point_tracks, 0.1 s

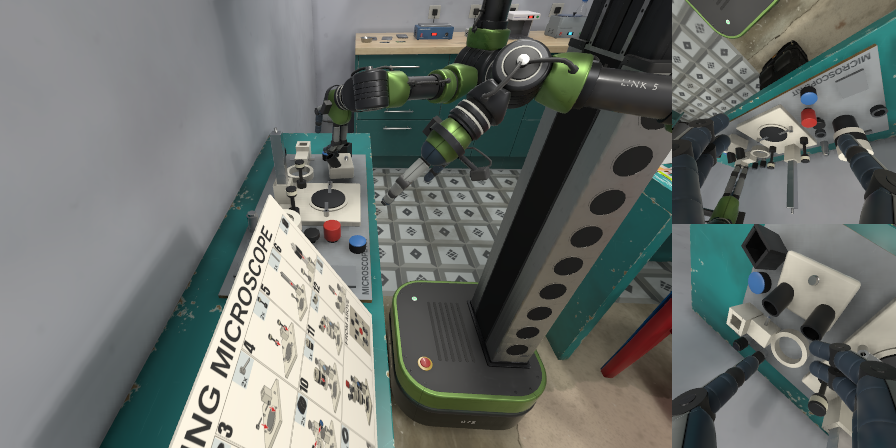R -32 -239 887, -33 47 82, 49 83 -28, 51, tips 0 -35 145, 12 33 146, -12 33 147. L 138 -76 605, -35 48 81, -68 46 -57, 109, tips 0 64 146, 12 -63 147, -12 -62 147. Base. Camera 1279, -2 -79 -62
0: (337.8, 103.6, 0.788)
1: (317.4, 127.5, 0.897)
2: (329.5, 146.7, 0.877)
3: (0.000, -0.035, 0.145)
4: (0.012, 0.033, 0.146)
5: (-0.012, 0.033, 0.147)
10: (447.8, 139.4, 0.508)
11: (387.7, 197.3, 0.568)
12: (425.6, 170.4, 0.641)
13: (0.000, 0.064, 0.146)
14: (0.012, -0.063, 0.147)
15: (-0.012, -0.062, 0.147)
base: (0.000, 0.000, 0.000)

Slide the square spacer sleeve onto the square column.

0: (333.2, 100.5, 0.806)
1: (319.6, 124.7, 0.921)
2: (334.3, 141.6, 0.903)
5: (-0.012, 0.033, 0.146)
10: (447.7, 139.4, 0.508)
11: (387.7, 197.3, 0.568)
12: (425.5, 170.5, 0.641)
13: (0.000, 0.064, 0.145)
15: (-0.012, -0.063, 0.147)
